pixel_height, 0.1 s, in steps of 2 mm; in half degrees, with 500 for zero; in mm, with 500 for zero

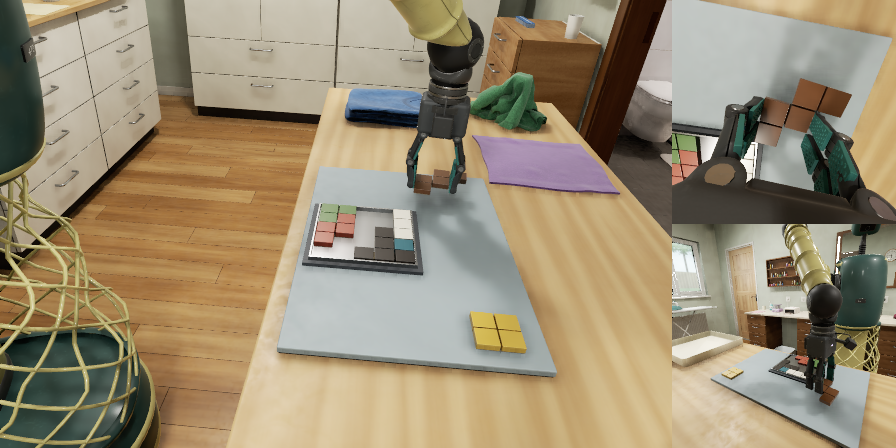R 195 405 830, 0 100 0, 98 0 -21, 61. Camera 1292, 3 53 85, 100 -5 0

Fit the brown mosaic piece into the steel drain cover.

R432176443500504500494
